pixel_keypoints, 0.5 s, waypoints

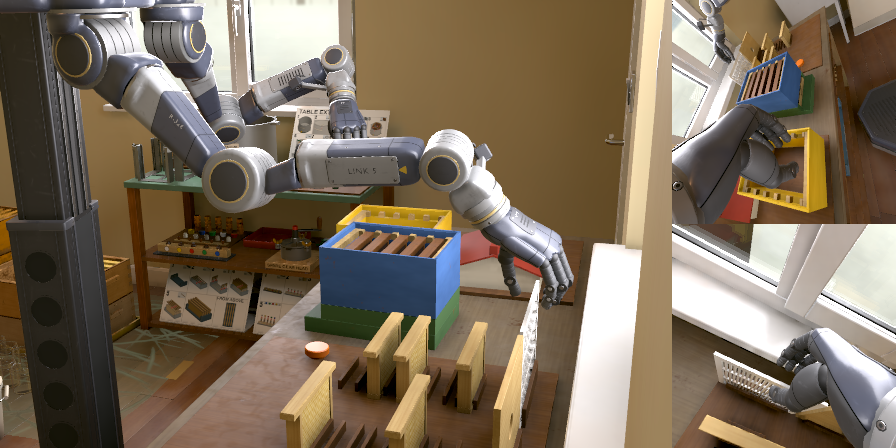R 281 93 1125, 10 86 51, 94 8 -33, 30, tips 15 24 125, 21 69 126, 4 69 125, -12 70 122, -27 71 110. L 10 -135 1737, 3 96 27, -14 -27 95, 29, tips 15 -25 124, 21 -69 126, 4 -69 126, -12 -69 121, -28 -71 109. Base. Camera 605, -2 -96 -28

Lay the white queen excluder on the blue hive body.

R693516510676618508708623510t500500500m500500500l500500500 L502327500502405498505411502t500500500i500500500m500500500r500500500l500500500 B500500500
